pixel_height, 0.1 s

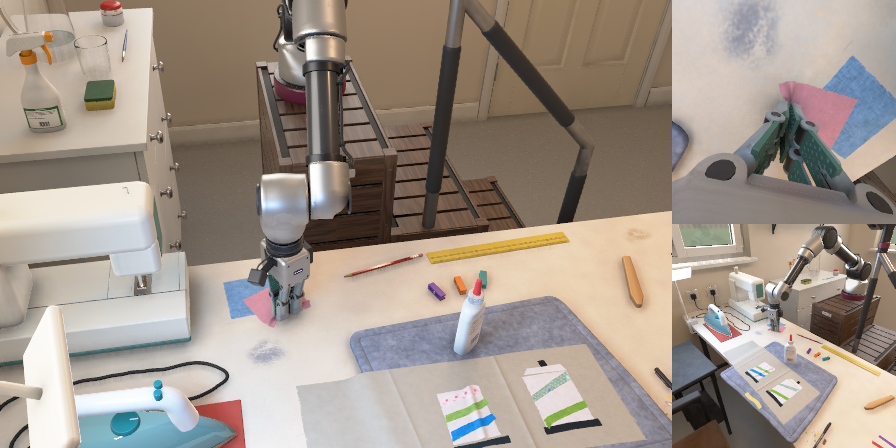R -73 893 857, 0 100 -1, -59 1 80, 2. Camera 911, 1 63 78, 100 -2 0

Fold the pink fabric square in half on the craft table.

R285305014500500500503
